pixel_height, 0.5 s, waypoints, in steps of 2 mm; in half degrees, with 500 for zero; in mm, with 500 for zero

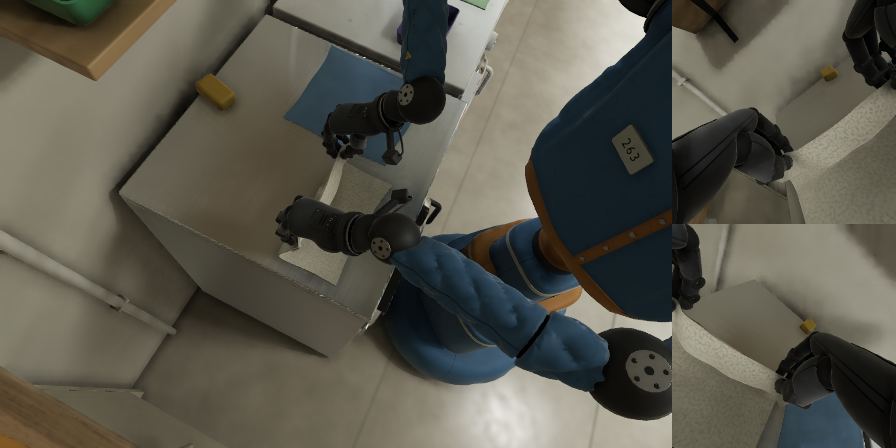R 76 671 440, 2 100 -1, -91 2 42, 0, tips 19 43 121, 25 60 125, 6 61 125, -13 53 120. L 1 669 276, -21 97 10, 88 24 -41, 0, tips 17 -43 121, 25 -59 125, 6 -57 124, -13 -51 121. Camera 1618, 9 92 39, 100 -9 0

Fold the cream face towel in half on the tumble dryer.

R339152471500500501499t502522488i498480491m500488495r500501500 L298228471500500501500t504475488i498522490m500509496r500499500
